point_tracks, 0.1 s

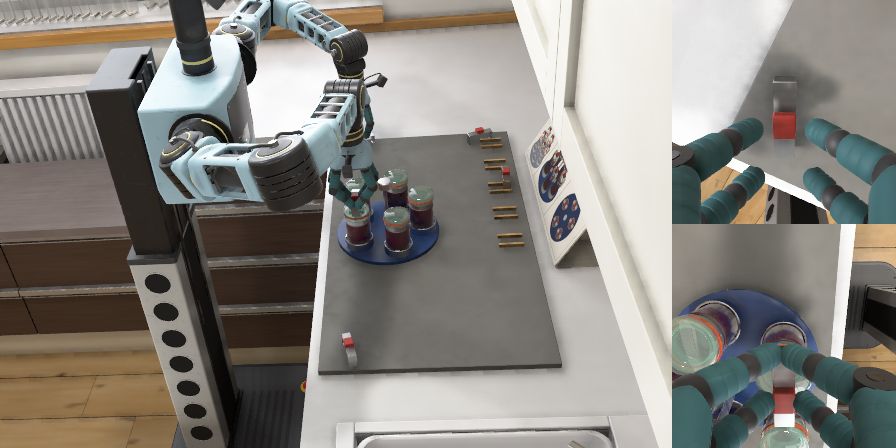R 36 -52 1606, 9 80 59, -99 4 10, 0, tips 19 -9 129, 19 5 128, -19 14 131, -19 -14 131. L 48 -225 1987, 9 80 59, 43 51 -75, 26, tips 19 21 131, 19 -21 131, -19 -21 131, -19 21 131. Base. Camera 1064, -9 -80 -59
0: (348.2, 144.4, 1.534)
1: (358.4, 196.4, 1.605)
2: (348.3, 196.9, 1.607)
3: (0.019, -0.009, 0.129)
4: (0.019, 0.005, 0.128)
5: (-0.019, 0.014, 0.131)
6: (-0.019, -0.014, 0.131)
10: (351.0, 86.1, 1.916)
11: (359.1, 134.5, 1.970)
12: (350.6, 126.6, 2.004)
13: (0.019, 0.021, 0.131)
14: (0.019, -0.021, 0.131)
15: (-0.019, -0.021, 0.131)
16: (-0.019, 0.021, 0.131)
base: (0.000, 0.000, 0.000)

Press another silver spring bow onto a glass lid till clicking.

0: (349.0, 151.2, 1.543)
1: (359.1, 202.5, 1.614)
2: (349.1, 203.0, 1.616)
3: (0.019, -0.007, 0.129)
4: (0.019, 0.004, 0.127)
5: (-0.019, 0.005, 0.128)
6: (-0.019, -0.005, 0.128)
10: (351.3, 88.7, 1.920)
11: (359.2, 136.6, 1.975)
12: (351.3, 129.2, 2.007)
13: (0.019, 0.018, 0.131)
14: (0.019, -0.018, 0.131)
15: (-0.019, -0.018, 0.131)
16: (-0.019, 0.019, 0.131)
